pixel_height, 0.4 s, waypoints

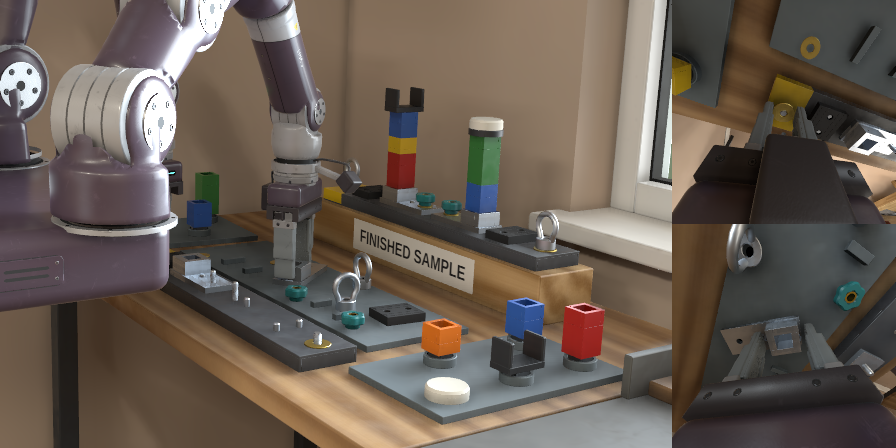R -47 412 1559, 0 100 -1, -33 0 -94, 56. L -264 402 1645, 0 100 0, 69 0 -73, 31. Base. Camera 448, 1 22 98, 100 -4 0

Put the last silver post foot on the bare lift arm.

R292264034500500500474 L151245034500500500491 B500500501
